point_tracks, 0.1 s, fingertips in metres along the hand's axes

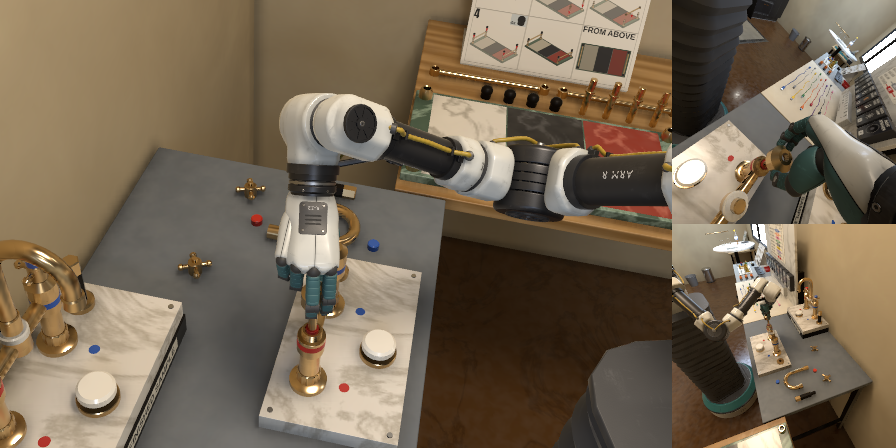R -24 90 943, -8 73 68, 2 69 -73, 34, tips 14 22 124, 24 70 125, 6 71 125, -10 43 56, -22 42 51. Base. Camera 938, 8 -72 -69
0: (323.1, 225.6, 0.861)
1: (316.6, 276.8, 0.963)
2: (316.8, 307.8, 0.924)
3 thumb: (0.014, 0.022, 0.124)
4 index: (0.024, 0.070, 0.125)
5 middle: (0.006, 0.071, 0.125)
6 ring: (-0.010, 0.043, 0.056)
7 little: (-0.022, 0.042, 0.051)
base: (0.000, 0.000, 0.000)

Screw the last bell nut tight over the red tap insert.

0: (322.7, 228.4, 0.855)
1: (316.2, 283.5, 0.951)
2: (316.3, 306.2, 0.923)
3 thumb: (0.016, 0.039, 0.120)
4 index: (0.023, 0.061, 0.123)
5 middle: (0.006, 0.063, 0.122)
6 ring: (-0.010, 0.042, 0.056)
7 little: (-0.021, 0.041, 0.051)
